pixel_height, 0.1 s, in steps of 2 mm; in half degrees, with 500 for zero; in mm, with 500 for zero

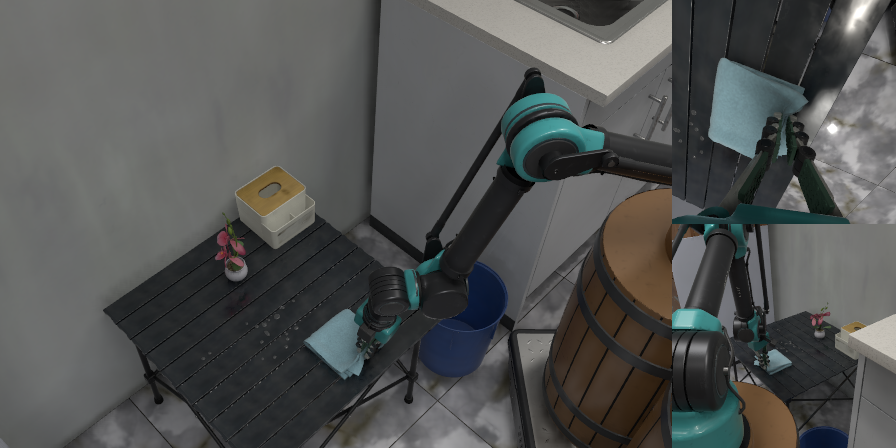R 65 1438 882, -14 98 11, 78 17 -61, 7. Camera 1897, 0 76 65, 100 0 0

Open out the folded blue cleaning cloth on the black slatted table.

R370346229500485500499
